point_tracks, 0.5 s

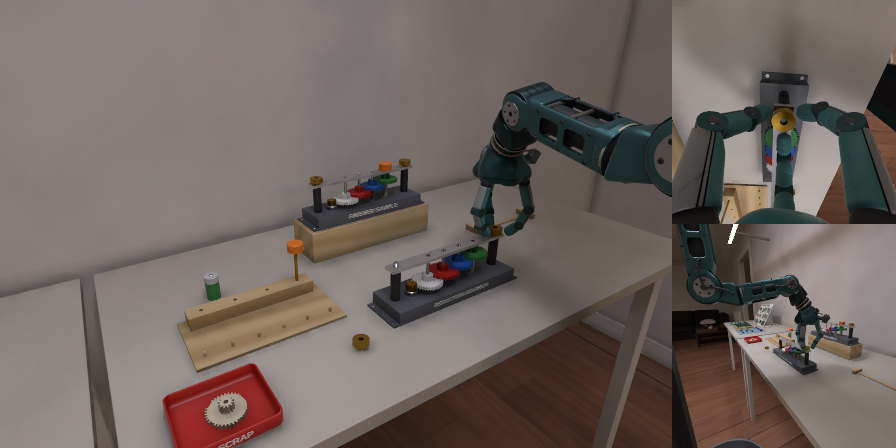R 303 3 843, 3 92 40, 7 40 -92, 34, tips 0 -25 152, 22 13 152, -22 13 152. Base. Camera 1257, -3 -92 -40
0: (501.4, 163.7, 0.795)
1: (488.5, 219.2, 0.868)
2: (499.8, 230.6, 0.819)
3: (0.000, -0.025, 0.152)
4: (0.022, 0.013, 0.152)
5: (-0.022, 0.013, 0.152)
base: (0.000, 0.000, 0.000)

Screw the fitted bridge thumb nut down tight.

0: (501.9, 163.7, 0.795)
1: (489.1, 220.0, 0.864)
2: (499.5, 229.6, 0.823)
3: (0.000, -0.021, 0.152)
4: (0.018, 0.011, 0.152)
5: (-0.018, 0.011, 0.152)
